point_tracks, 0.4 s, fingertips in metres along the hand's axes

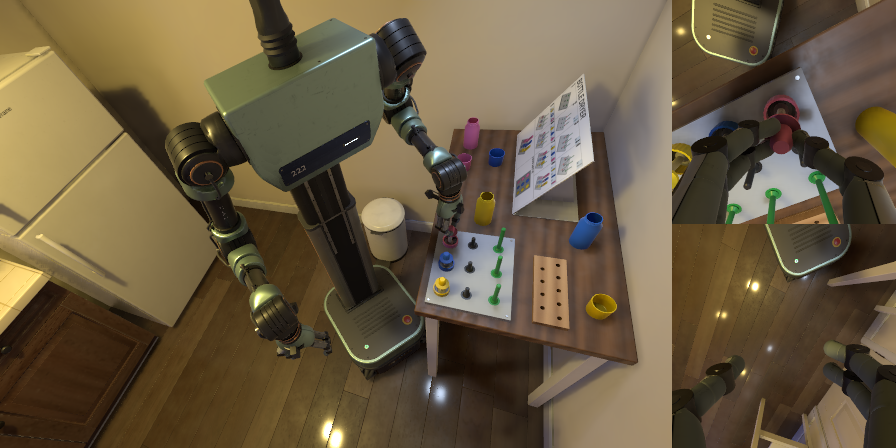R -71 331 851, 23 60 77, 96 -26 -8, 72, tips 0 -45 146, 12 44 146, -12 44 146. L 366 9 1042, 29 60 75, 72 -65 25, 11, tips 0 15 145, 12 -11 146, -12 -15 147. Base. Camera 994, -23 -60 -77
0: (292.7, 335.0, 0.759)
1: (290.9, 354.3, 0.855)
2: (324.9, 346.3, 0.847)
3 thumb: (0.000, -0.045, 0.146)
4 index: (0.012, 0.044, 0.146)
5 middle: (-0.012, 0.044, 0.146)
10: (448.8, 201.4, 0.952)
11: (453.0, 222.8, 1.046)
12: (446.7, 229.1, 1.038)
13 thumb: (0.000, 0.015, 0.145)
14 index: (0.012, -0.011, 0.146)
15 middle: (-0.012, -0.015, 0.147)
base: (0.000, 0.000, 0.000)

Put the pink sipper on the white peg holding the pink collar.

0: (292.7, 335.0, 0.759)
1: (290.9, 354.4, 0.855)
2: (324.9, 346.3, 0.847)
4 index: (0.012, 0.045, 0.146)
5 middle: (-0.012, 0.045, 0.146)
10: (448.9, 203.4, 0.958)
11: (451.9, 225.6, 1.050)
12: (447.9, 229.6, 1.045)
13 thumb: (0.000, 0.004, 0.141)
14 index: (0.012, -0.006, 0.144)
15 middle: (-0.012, -0.005, 0.143)
